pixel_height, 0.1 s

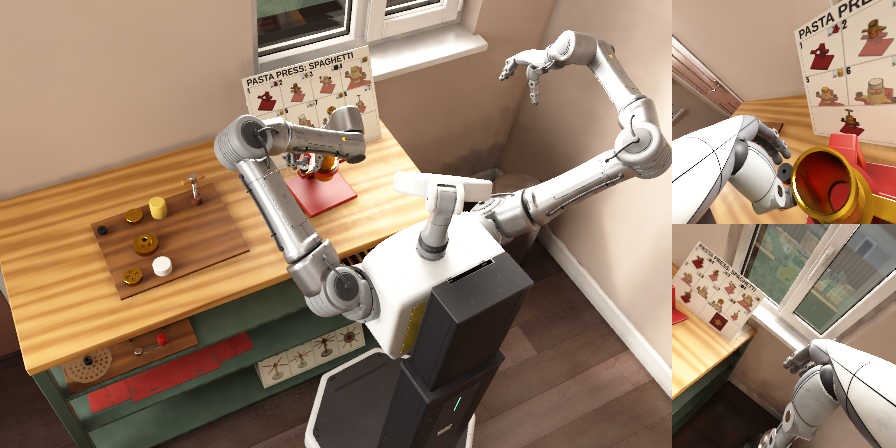R 586 1206 1468, 0 100 0, -51 0 86, 104, tips 9 -10 133, 25 112 135, 7 113 135, -11 113 131. L 0 1395 1316, 0 100 0, 98 0 -21, 41, tips 14 -22 134, 25 -79 136, 7 -80 135, -11 -43 71. Base. Camera 1554, 5 78 62, 100 -6 0

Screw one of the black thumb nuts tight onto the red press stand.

R518087347 L304164159500500500498t500498500i500502500m500501501r500500500 B500500500
